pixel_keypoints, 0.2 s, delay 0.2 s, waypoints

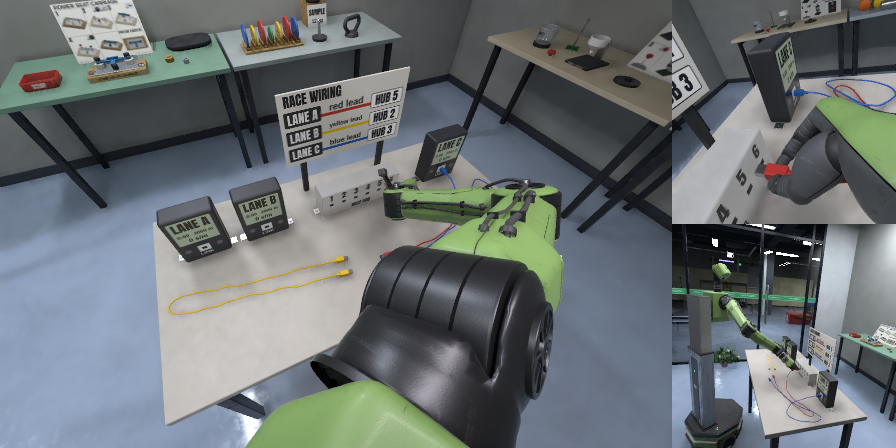R 178 -112 905, -32 -7 95, 90 -33 28, 3, tips 16 33 124, 16 58 125, 7 45 62, -10 43 56. Base. Head -54 52. Camera 753, 0 -62 -78

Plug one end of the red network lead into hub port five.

R572464553550465549553464545t502512497i502489496m500500500r500499501 B500500500
